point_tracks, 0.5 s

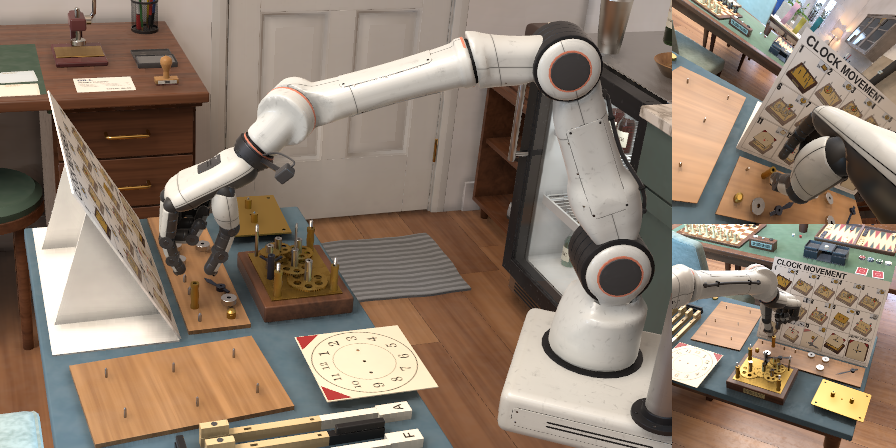R -223 63 1683, -11 89 44, -99 -4 -16, 13, tips 21 41 177, 22 90 178, 9 62 106, -14 57 94, -30 55 84. Base. Camera 913, 7 -89 -45
0: (197.6, 194.1, 1.630)
1: (204.5, 263.1, 1.685)
2: (183.1, 262.4, 1.680)
3: (0.021, 0.041, 0.177)
4: (0.022, 0.090, 0.178)
5: (0.009, 0.062, 0.106)
6: (-0.014, 0.057, 0.094)
7: (-0.030, 0.055, 0.084)
base: (0.000, 0.000, 0.000)

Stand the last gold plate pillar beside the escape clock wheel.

0: (198.2, 198.5, 1.634)
1: (204.2, 267.3, 1.690)
2: (183.1, 266.4, 1.684)
4: (0.022, 0.091, 0.178)
5: (0.009, 0.062, 0.105)
7: (-0.029, 0.055, 0.083)
